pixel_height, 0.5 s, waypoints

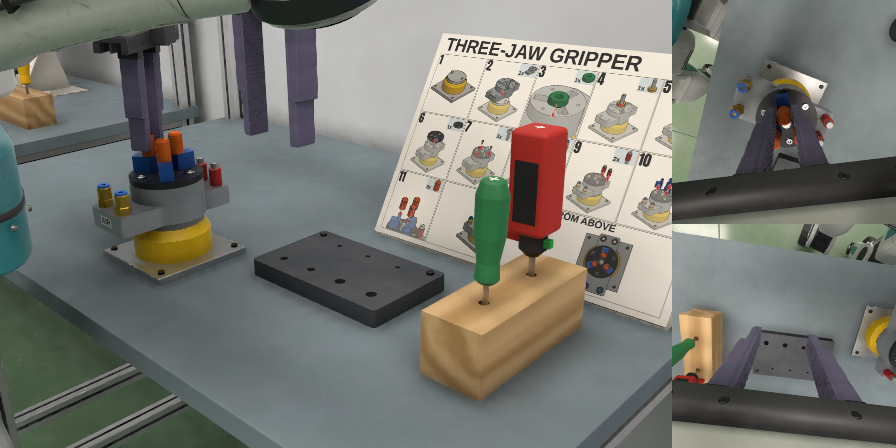R -62 184 728, 0 100 0, -70 0 72, 60. L -252 250 952, -3 100 1, 27 0 96, 23. Base. Camera 414, -1 37 93, 100 3 0

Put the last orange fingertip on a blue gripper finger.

R277126230500500500500 L146132171500500500504 B500500500
